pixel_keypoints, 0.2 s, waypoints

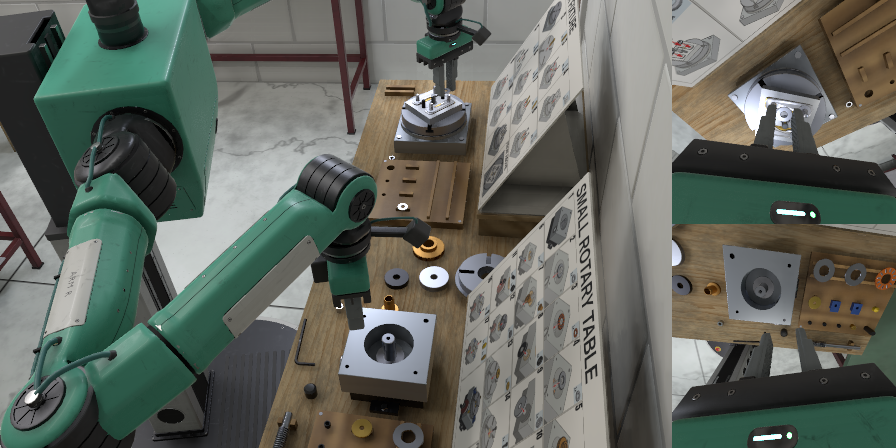R 25 116 918, 12 73 67, 7 67 -74, 30. L 230 -288 1433, 12 74 67, -82 45 -35, 19. Base. Camera 906, -12 -73 -67

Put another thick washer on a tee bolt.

R508532500516604502519650498 L610219512607298514615293509 B500500500
